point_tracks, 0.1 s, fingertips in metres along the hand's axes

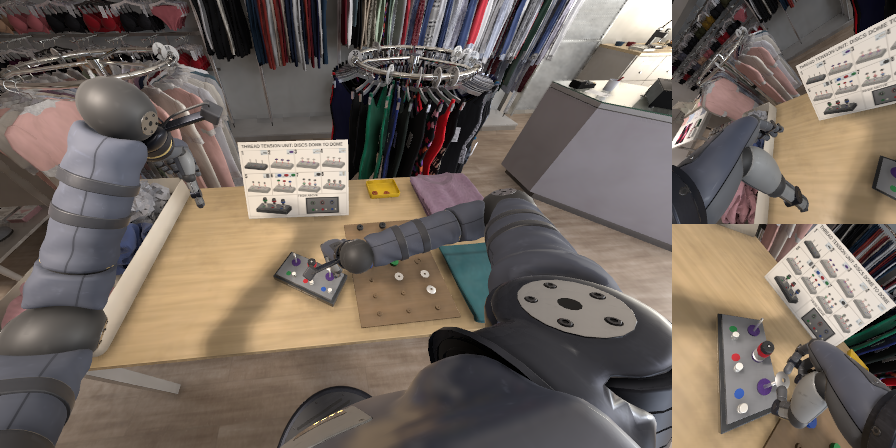R -15 130 679, 0 66 75, -43 -68 60, 10, tips 17 29 107, 18 64 108, 6 44 65, -10 42 58, -22 41 53. L -305 -83 490, 0 67 74, 47 65 -59, 96, tips 15 12 123, 21 -106 124, 4 -106 125, -13 -107 122, -28 -104 102. Base. Camera 684, 0 -67 -74
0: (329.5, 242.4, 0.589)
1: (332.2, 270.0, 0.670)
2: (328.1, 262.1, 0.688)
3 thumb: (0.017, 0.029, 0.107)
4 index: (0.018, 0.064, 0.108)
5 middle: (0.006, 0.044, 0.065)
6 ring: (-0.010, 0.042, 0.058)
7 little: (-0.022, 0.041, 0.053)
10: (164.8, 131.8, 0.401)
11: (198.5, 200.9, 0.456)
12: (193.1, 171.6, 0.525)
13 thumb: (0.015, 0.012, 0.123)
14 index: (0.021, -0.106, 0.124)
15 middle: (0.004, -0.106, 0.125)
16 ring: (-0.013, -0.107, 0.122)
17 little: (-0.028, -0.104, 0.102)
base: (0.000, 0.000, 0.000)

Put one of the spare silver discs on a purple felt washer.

0: (329.2, 244.1, 0.593)
1: (331.2, 269.9, 0.677)
2: (328.4, 264.7, 0.689)
3 thumb: (0.017, 0.033, 0.105)
4 index: (0.019, 0.059, 0.106)
5 middle: (0.006, 0.044, 0.066)
6 ring: (-0.010, 0.043, 0.058)
7 little: (-0.021, 0.041, 0.053)
10: (164.8, 131.8, 0.401)
11: (198.6, 200.9, 0.456)
12: (193.1, 171.6, 0.525)
